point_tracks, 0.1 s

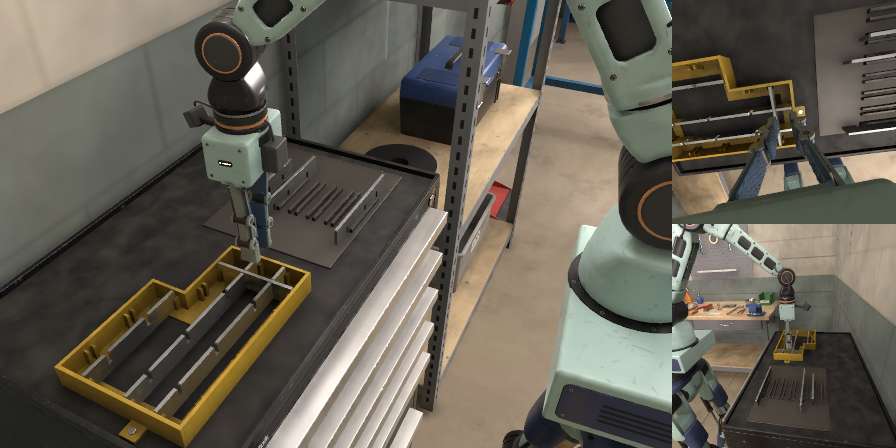R -110 23 843, 1 79 61, 35 -57 74, 22. Base. Camera 604, -1 -80 -61
0: (245.9, 165.5, 0.770)
1: (247.5, 249.1, 0.827)
2: (261.3, 231.1, 0.859)
base: (0.000, 0.000, 0.000)

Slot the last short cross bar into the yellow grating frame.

0: (247.7, 149.4, 0.786)
1: (251.4, 233.0, 0.842)
2: (260.3, 215.0, 0.875)
